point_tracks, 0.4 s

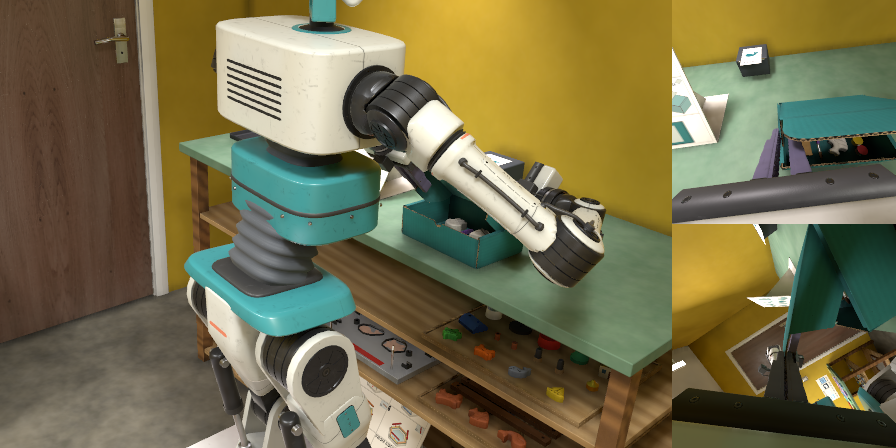R 286 -96 1565, -64 -33 70, -53 84 -8, 2. L 193 -91 1737, 52 49 70, 66 29 -69, 14. Base. Camera 722, 4 -92 -40
0: (522.6, 194.0, 1.481)
1: (477.9, 171.4, 1.566)
2: (472.4, 180.4, 1.564)
10: (395.3, 153.9, 1.654)
11: (425.6, 185.0, 1.726)
12: (414.7, 181.2, 1.749)
base: (0.000, 0.000, 0.000)

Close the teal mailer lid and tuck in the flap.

0: (522.8, 193.7, 1.481)
1: (477.7, 171.8, 1.566)
2: (472.7, 180.0, 1.564)
10: (390.9, 136.5, 1.641)
11: (411.9, 179.5, 1.706)
12: (400.9, 175.5, 1.729)
